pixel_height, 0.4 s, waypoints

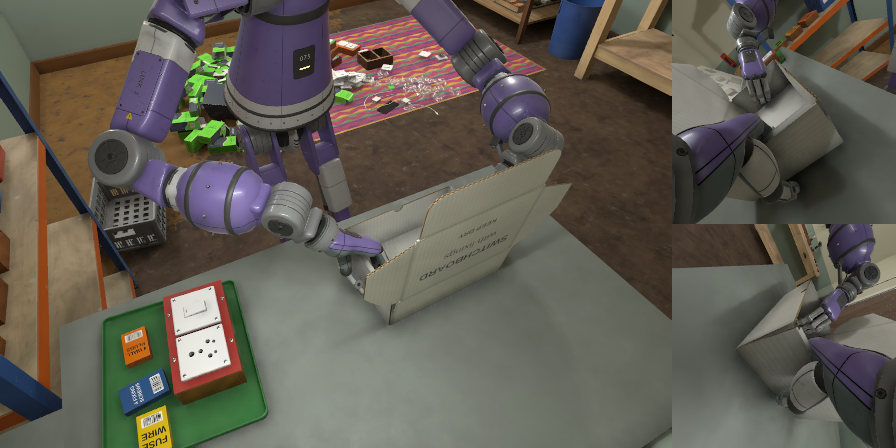R 39 658 442, 21 88 -43, 91 -1 42, 6, tips 13 40 123, 21 61 123, 4 61 124, -12 61 121. L 253 659 556, 4 99 -10, 87 1 50, 41, tips 15 -19 124, 21 -76 125, 4 -74 125, -12 -75 121. Base. Camera 677, -2 74 67, 100 3 0

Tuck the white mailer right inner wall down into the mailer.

R365291000497498499494t504515495i500500500m500499499r500499500 L469239016500500500499t500500500i500503500m500500500r500501500 B500500500
